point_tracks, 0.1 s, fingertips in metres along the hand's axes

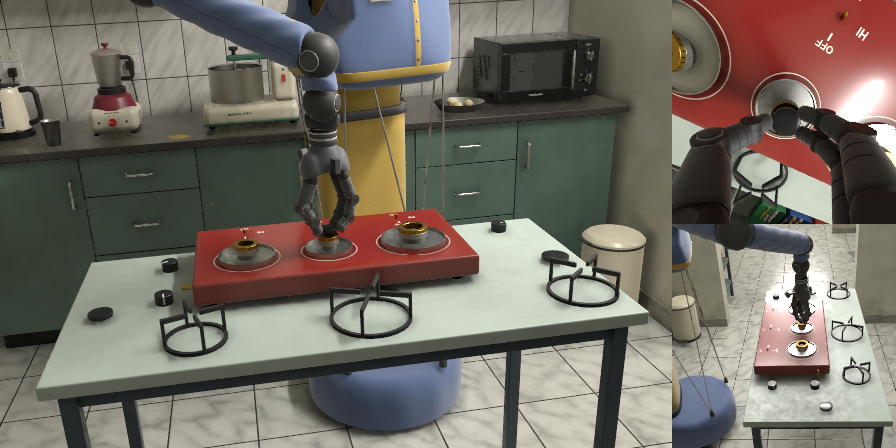R -19 -1 1483, 4 94 34, 81 -23 53, 31, tips 0 -27 176, 15 27 178, -15 27 178. Base. Camera 632, -5 -94 -34
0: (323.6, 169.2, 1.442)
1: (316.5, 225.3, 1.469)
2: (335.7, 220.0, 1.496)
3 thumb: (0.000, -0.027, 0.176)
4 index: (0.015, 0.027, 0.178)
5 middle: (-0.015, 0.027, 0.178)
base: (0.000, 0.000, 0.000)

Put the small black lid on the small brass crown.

0: (323.6, 170.4, 1.442)
1: (319.4, 225.7, 1.474)
2: (332.9, 221.9, 1.493)
3 thumb: (0.000, -0.019, 0.173)
4 index: (0.015, 0.019, 0.176)
5 middle: (-0.015, 0.021, 0.176)
